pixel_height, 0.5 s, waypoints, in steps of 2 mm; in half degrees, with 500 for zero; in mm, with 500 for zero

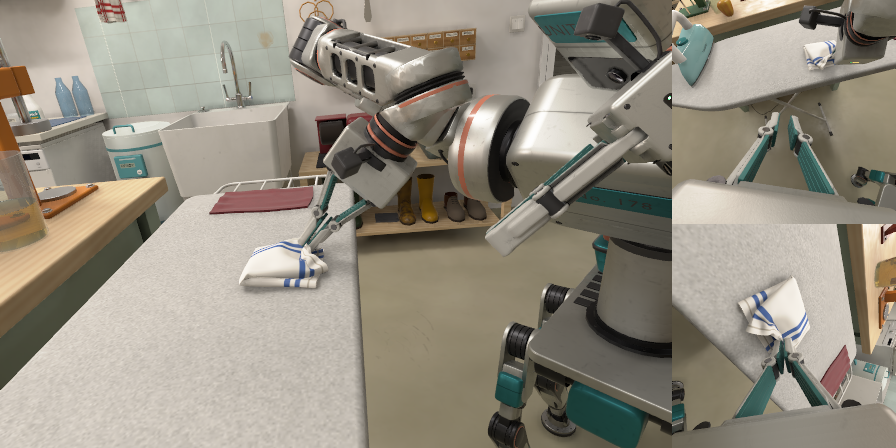R -60 262 555, -61 76 22, -72 -65 25, 2. L 147 184 361, -72 69 5, 34 29 89, 17. Camera 1176, -4 40 91, 100 10 0

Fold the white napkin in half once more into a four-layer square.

R308234458500502500513 L508231496
